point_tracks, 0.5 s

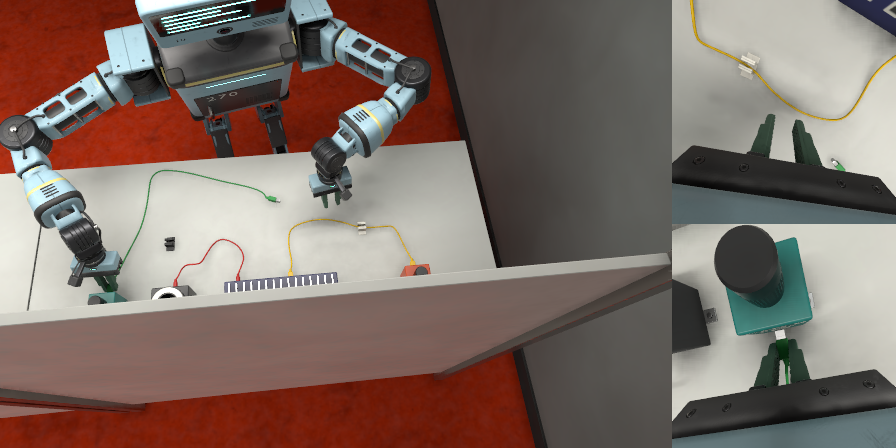R -632 175 1318, 2 70 71, -99 8 -5, 14. L -13 -65 1384, 2 54 84, -95 26 -14, 26. Base. Camera 1341, 3 -40 -92
0: (92.5, 257.7, 1.232)
1: (115.3, 284.9, 1.319)
2: (103.0, 286.0, 1.317)
10: (329.0, 175.4, 1.283)
11: (323.0, 202.8, 1.381)
12: (337.9, 198.8, 1.387)
base: (0.000, 0.000, 0.000)

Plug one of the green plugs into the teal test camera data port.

0: (92.6, 260.4, 1.230)
1: (112.6, 287.8, 1.316)
2: (105.2, 288.5, 1.314)
10: (329.1, 175.4, 1.282)
11: (323.0, 202.9, 1.380)
12: (337.9, 198.9, 1.387)
